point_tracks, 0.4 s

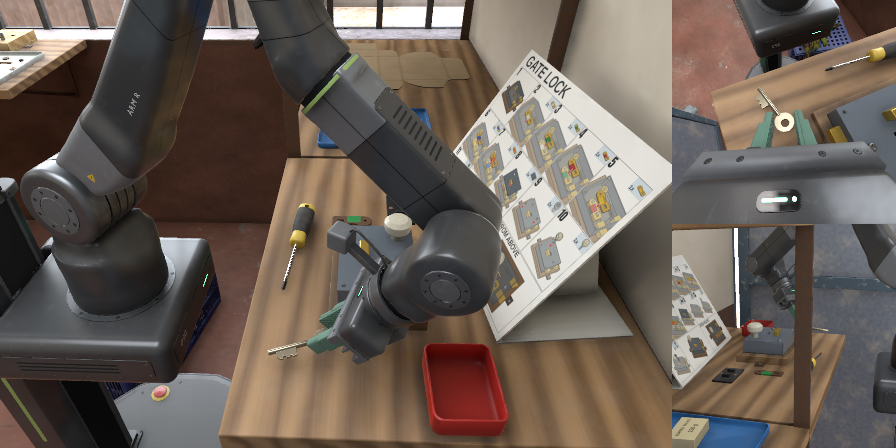R -14 136 616, -56 44 70, 37 -63 69, 29. Camera 537, -1 -80 -60
0: (383.7, 299.8, 0.532)
1: (316.0, 346.4, 0.600)
2: (330.8, 316.3, 0.633)

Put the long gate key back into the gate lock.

0: (348.9, 208.3, 0.524)
1: (344.3, 263.5, 0.624)
2: (349.2, 250.2, 0.633)
